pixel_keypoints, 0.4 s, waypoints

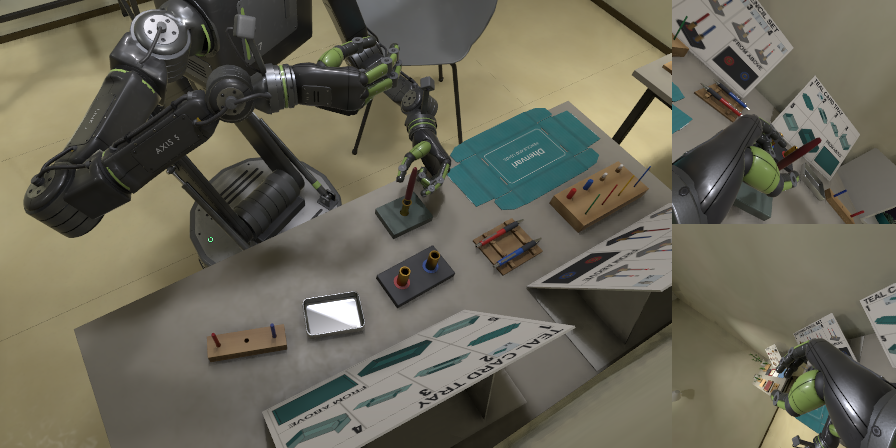R 63 -250 718, 66 -63 42, 75 56 -35, 25, tips 15 27 124, 24 67 125, 6 67 126, -10 40 66, -22 39 60. L 155 -80 1002, -59 70 -39, -81 -52 29, 25, tips 16 -19 124, 15 -75 126, 6 -43 72, -10 -41 63, -22 -40 56. Base. Camera 1640, 3 -54 -84

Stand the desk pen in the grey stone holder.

R485413671528346654549370653t500500500i500500500m500500500r500500500l500500500 L611377515574425512591438514t500500500i500501500m500500502r500501503l501501503 B500500500
